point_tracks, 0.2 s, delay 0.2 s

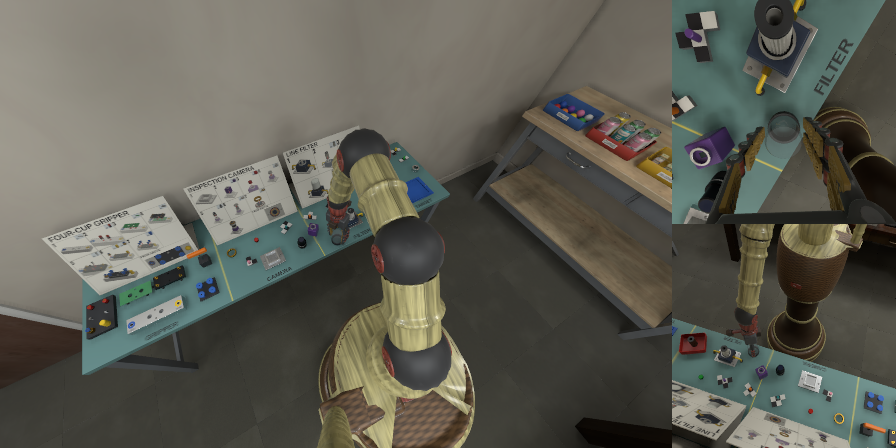R 7 54 1169, 0 53 85, 85 44 -28, 62. Camera 1062, 0 -54 -84
0: (336.7, 220.6, 1.067)
1: (329.2, 230.5, 1.180)
2: (344.1, 238.4, 1.157)

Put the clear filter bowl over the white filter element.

0: (337.1, 221.7, 1.071)
1: (329.7, 231.4, 1.184)
2: (343.8, 239.0, 1.163)
